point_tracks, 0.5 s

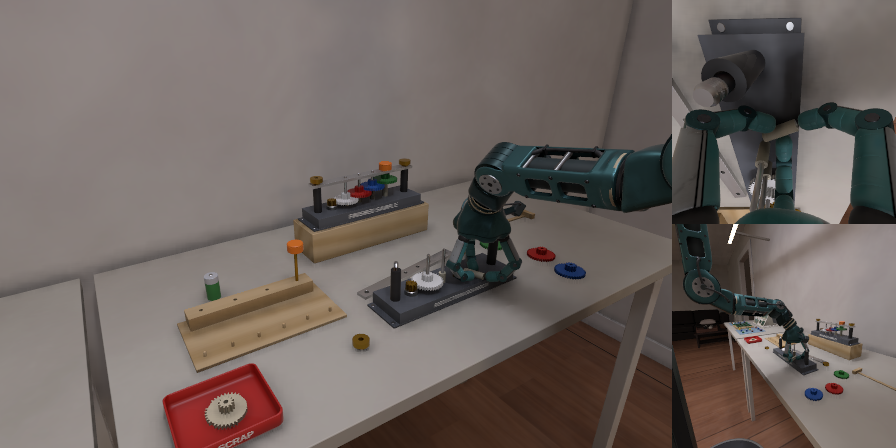R 262 101 829, 3 92 40, -2 40 -92, 24, tips 0 -19 135, 22 13 136, -14 8 136. Base. Camera 1257, -3 -92 -40
0: (481.1, 217.8, 0.781)
1: (471.7, 270.9, 0.849)
2: (478.0, 282.8, 0.809)
3: (0.000, -0.019, 0.135)
4: (0.022, 0.013, 0.136)
5: (-0.014, 0.008, 0.136)
base: (0.000, 0.000, 0.000)

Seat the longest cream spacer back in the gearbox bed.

0: (481.1, 217.8, 0.781)
1: (471.0, 269.7, 0.854)
2: (478.8, 284.4, 0.805)
3: (0.000, -0.025, 0.136)
4: (0.022, 0.013, 0.137)
5: (-0.022, 0.013, 0.137)
